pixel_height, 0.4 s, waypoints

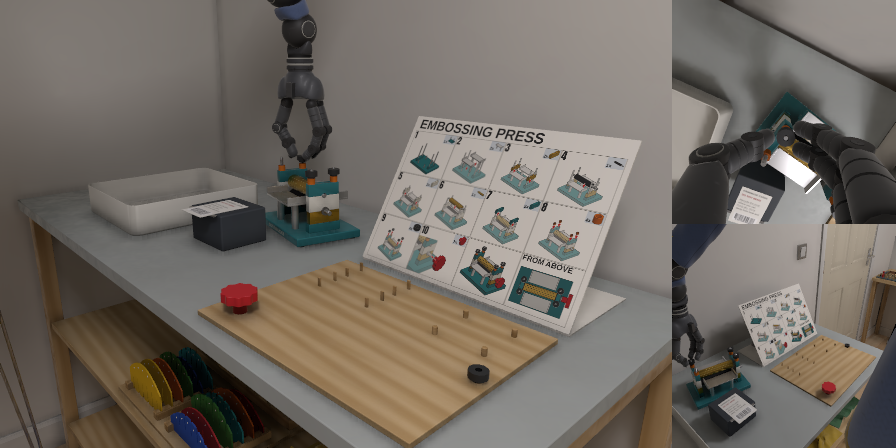R -79 220 1302, 0 100 0, 89 0 -46, 24, tips 0 -24 177, 15 22 178, -15 22 178. Base. Camera 389, 0 29 96, 100 0 0

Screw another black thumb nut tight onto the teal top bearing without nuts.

R301148169500442500500t500501500i500500500m500500500 B500500500
